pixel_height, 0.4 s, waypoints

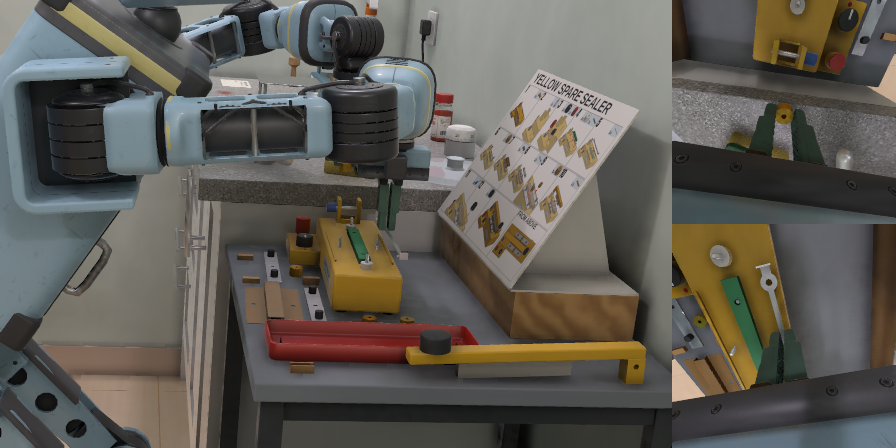R 117 435 1697, 1 100 -1, 99 -1 11, 4. L 50 379 1890, 0 100 0, -100 0 -7, 19. Base. Camera 536, 2 25 97, 100 -9 0

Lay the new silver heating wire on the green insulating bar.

R357214102500502501496 L345158157500500499495 B500500500
